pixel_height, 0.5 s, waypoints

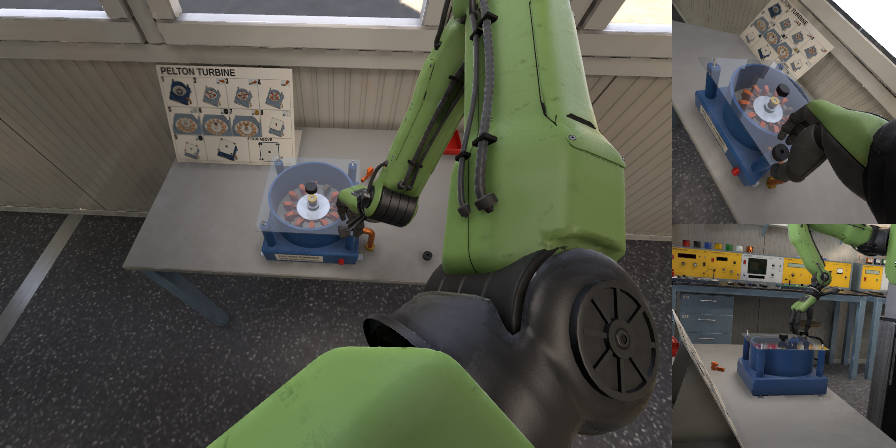R 36 567 365, 2 100 -1, -39 2 92, 39, tips 15 20 124, 24 74 125, 7 74 126, -10 41 66. Base. Head -37 57. Camera 743, 0 84 54, 100 0 0

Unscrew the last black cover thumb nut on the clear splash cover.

R350223175500500500482t500507500i500489500m500488500r500500500 B500500500
